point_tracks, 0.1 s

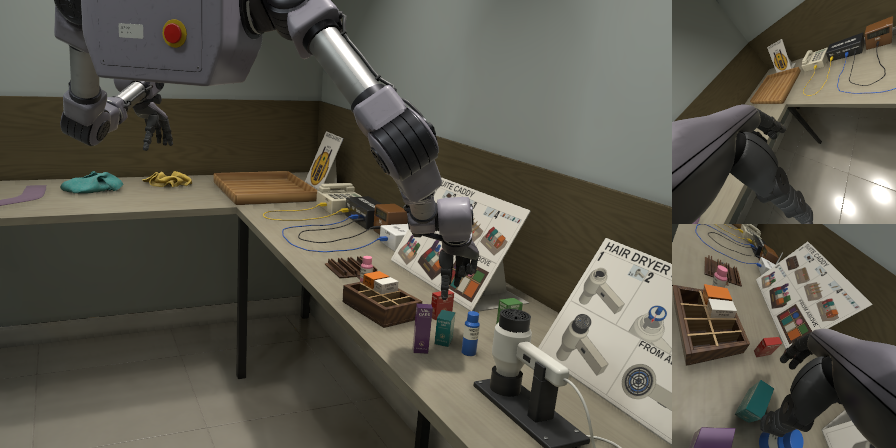R 257 143 1487, -5 96 28, 35 -24 90, 75, tips 15 2 124, 25 92 126, 5 92 126, -11 40 66, -27 38 59. L -542 -242 1980, -5 96 28, -31 25 -92, 96, tips 15 12 123, 26 -105 124, 5 -106 125, -16 -106 122, -40 -102 103. Base. Camera 668, 5 -96 -28
0: (452.9, 235.5, 1.454)
1: (443.4, 292.9, 1.444)
2: (451.8, 279.1, 1.530)
3: (0.015, 0.002, 0.124)
4: (0.025, 0.092, 0.126)
5: (0.005, 0.092, 0.126)
6: (-0.011, 0.040, 0.066)
7: (-0.027, 0.038, 0.059)
10: (155.3, 103.2, 1.947)
11: (145.2, 145.8, 1.926)
12: (166.5, 140.7, 2.033)
13: (0.015, 0.012, 0.123)
14: (0.026, -0.105, 0.124)
15: (0.005, -0.106, 0.125)
16: (-0.016, -0.106, 0.122)
17: (-0.040, -0.102, 0.103)
base: (0.000, 0.000, 0.000)

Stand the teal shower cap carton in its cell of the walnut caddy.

0: (452.3, 241.5, 1.458)
1: (443.2, 298.5, 1.450)
2: (450.8, 284.9, 1.533)
3: (0.015, 0.006, 0.124)
4: (0.025, 0.090, 0.126)
5: (0.005, 0.089, 0.126)
6: (-0.012, 0.040, 0.065)
10: (155.2, 103.2, 1.947)
11: (145.1, 145.8, 1.926)
12: (166.5, 140.7, 2.033)
